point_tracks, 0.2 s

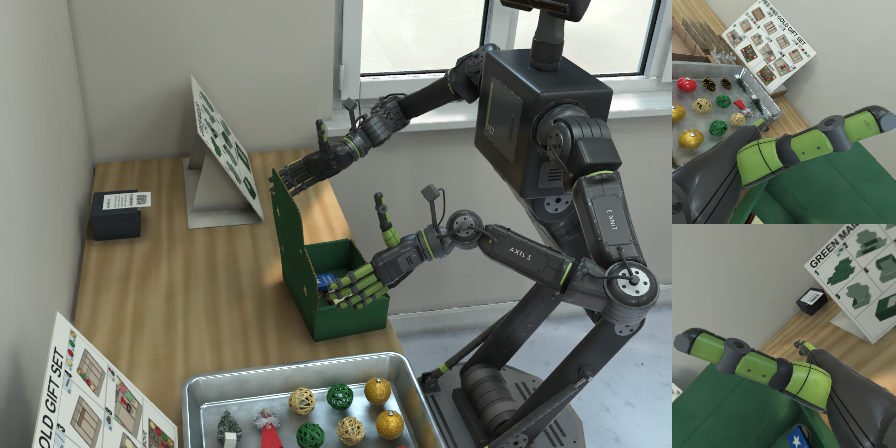R -63 -81 1671, -29 73 -62, -89 3 45, 96, tips 123 3 33, 26 141 99, 4 144 111, -18 145 97, -38 123 85. L 28 61 1432, -77 -3 64, 50 -64 58, 96, tips 122 -1 32, 26 -141 99, 4 -144 111, -17 -145 98, -39 -125 83. Base. Camera 1791, 2 -86 -51
0: (322.3, 149.7, 1.745)
1: (329.7, 185.0, 1.645)
2: (283.6, 187.6, 1.697)
3: (0.123, 0.003, 0.033)
4: (0.026, 0.141, 0.099)
5: (0.004, 0.144, 0.111)
6: (-0.018, 0.145, 0.097)
7: (-0.038, 0.123, 0.085)
10: (401.9, 258.9, 1.355)
11: (364.4, 235.3, 1.466)
12: (334.1, 276.2, 1.399)
13: (0.122, -0.001, 0.032)
14: (0.026, -0.141, 0.099)
15: (0.004, -0.144, 0.111)
16: (-0.017, -0.145, 0.098)
17: (-0.039, -0.125, 0.083)
base: (0.000, 0.000, 0.000)

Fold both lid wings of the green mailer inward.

0: (317.2, 150.8, 1.739)
1: (324.8, 185.9, 1.638)
2: (278.4, 188.8, 1.689)
3: (0.122, 0.000, 0.031)
4: (0.027, 0.141, 0.099)
5: (0.005, 0.144, 0.111)
10: (394.8, 258.5, 1.355)
11: (357.3, 235.0, 1.465)
12: (327.3, 276.1, 1.398)
13: (0.122, 0.000, 0.031)
15: (0.004, -0.143, 0.111)
